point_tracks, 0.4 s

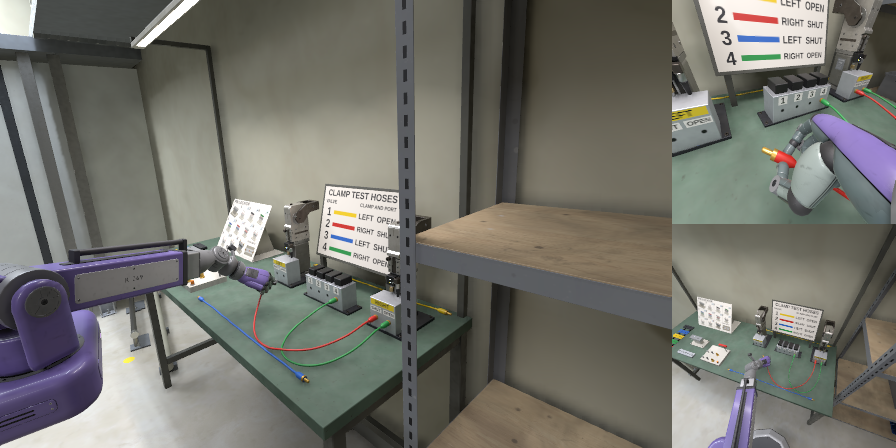R -256 233 1284, 8 67 74, 100 -2 -9, 0, tips 18 36 104, 19 59 104, 7 32 70, -8 29 64, -17 31 56. Base. Camera 586, -6 -97 -24
0: (255.9, 268.3, 1.196)
1: (261.5, 287.4, 1.285)
2: (266.9, 287.4, 1.283)
3: (0.018, 0.036, 0.104)
4: (0.019, 0.059, 0.104)
5: (0.007, 0.032, 0.070)
6: (-0.008, 0.029, 0.064)
7: (-0.017, 0.031, 0.056)
base: (0.000, 0.000, 0.000)

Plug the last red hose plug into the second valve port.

0: (268.5, 265.8, 1.182)
1: (277.9, 286.4, 1.267)
2: (282.8, 287.2, 1.259)
3: (0.020, 0.057, 0.089)
4: (0.024, 0.038, 0.088)
6: (-0.008, 0.029, 0.063)
7: (-0.016, 0.031, 0.057)
